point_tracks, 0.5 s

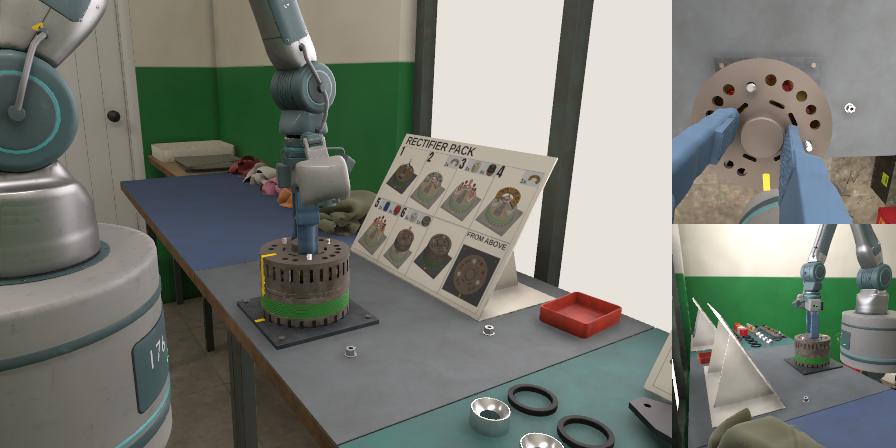R -46 36 862, 1 97 23, 20 22 -95, 48. Camera 399, 0 -96 -27
0: (304.5, 171.6, 0.834)
1: (303.4, 239.9, 0.894)
2: (309.8, 251.0, 0.829)

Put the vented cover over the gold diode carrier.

0: (304.2, 164.2, 0.830)
1: (303.2, 233.3, 0.891)
2: (309.6, 244.0, 0.826)
